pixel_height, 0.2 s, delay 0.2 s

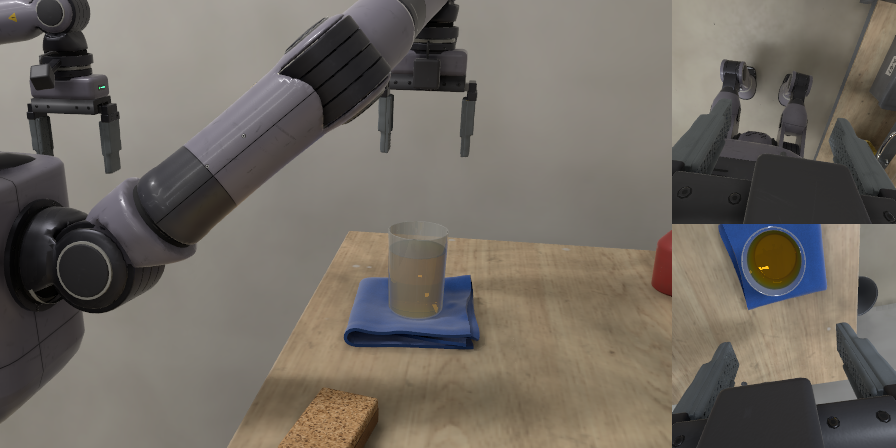R 118 198 924, -1 100 0, -98 -1 19, 94. L -371 239 995, 0 100 0, 98 0 -20, 94. Camera 426, 0 32 95, 100 0 0

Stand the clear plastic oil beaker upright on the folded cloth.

done
